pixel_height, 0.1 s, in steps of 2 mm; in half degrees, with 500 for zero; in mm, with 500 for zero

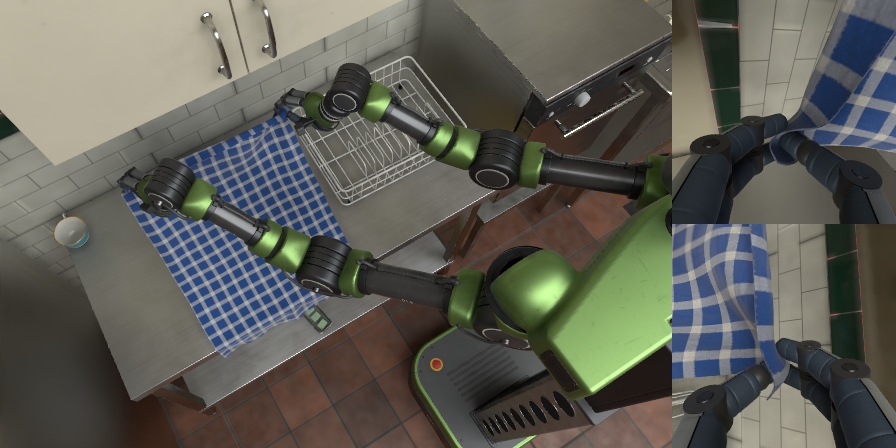R -150 1054 769, -79 43 44, -29 -89 36, 0, tips 0 -6 145, 12 2 147, -12 2 147. L -479 1055 572, -76 43 49, 30 90 -32, 0, tips 0 5 145, 12 -6 148, -12 -5 147. Camera 2360, -2 91 41, 100 3 0

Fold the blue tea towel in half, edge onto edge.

R276100647505496508500t500520489i500483490m500482491 L126175646504497504500t500477487i500519490m500518491
